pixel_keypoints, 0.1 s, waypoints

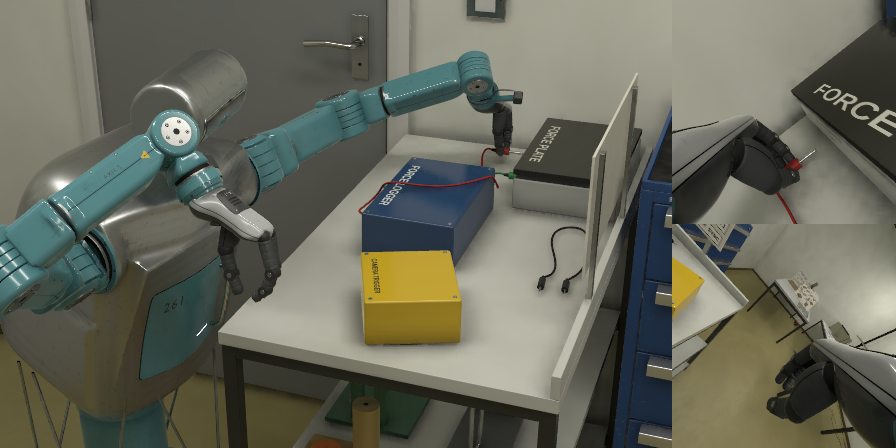R -116 85 1505, 3 96 28, 88 11 -47, 22, tips 15 28 124, 21 65 125, 4 65 125. L 352 -163 2376, 13 91 39, -37 41 -83, 8, tips 16 -34 124, 21 -57 125, 4 -58 124. Base. Camera 929, -2 -90 -43

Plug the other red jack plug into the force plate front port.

R410464500399588501428596500t500500500i500500500m500499500 L662305499665388500667383497t503474490i499518492m500509496 B500500500
